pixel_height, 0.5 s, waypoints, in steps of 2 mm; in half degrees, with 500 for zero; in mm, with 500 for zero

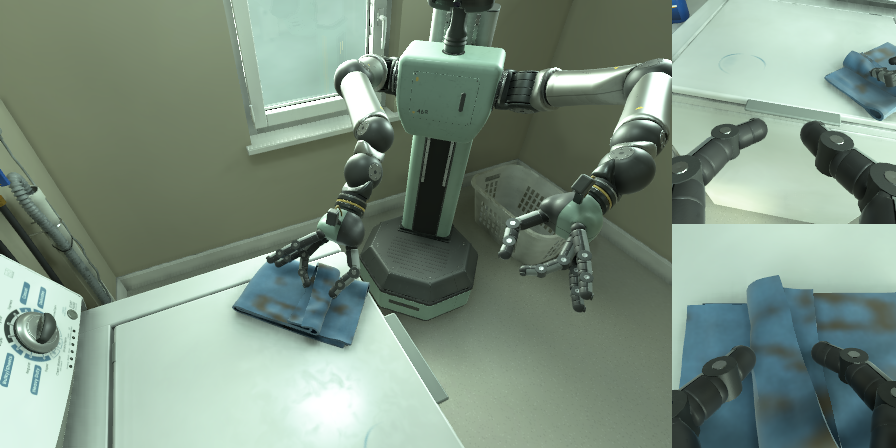R -43 564 453, -37 58 -72, -92 -12 37, 37, tips 0 -28 145, 23 103 129, 0 26 147, -23 100 131. L 278 451 406, -80 38 -47, -51 0 86, 22, tips 0 20 145, 23 -103 129, 0 -19 147, -23 -101 131. Camera 1537, -2 67 74, 100 3 0

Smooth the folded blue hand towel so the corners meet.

R306275492502500504488t500506500i500500500m500495500r500502498 L518258543500500500501t500500500i500500499m500500501r500497497
